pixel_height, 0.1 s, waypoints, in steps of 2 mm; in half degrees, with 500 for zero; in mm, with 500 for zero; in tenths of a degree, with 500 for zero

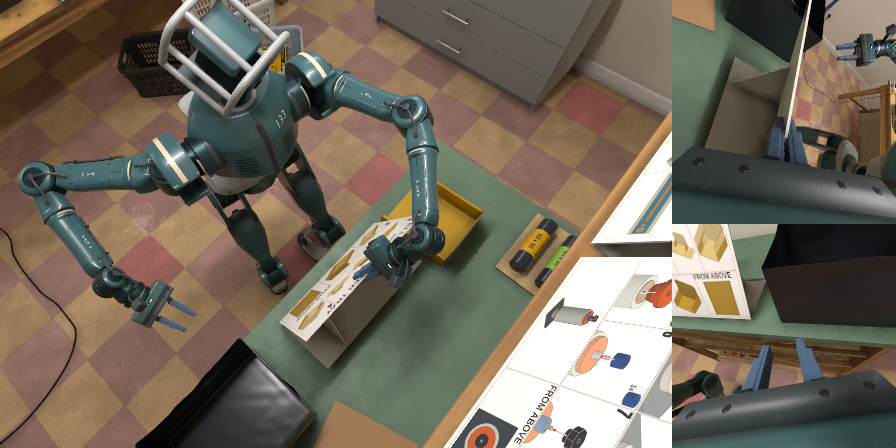R -434 1091 249, 73 61 -31, -40 1 -92, 33. L 16 991 329, -68 71 -16, -65 -49 59, 3. Base. Camera 2038, -4 90 43, 100 4 0

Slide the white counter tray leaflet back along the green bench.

R185320474500500500500 L359277519501500500497 B500500500
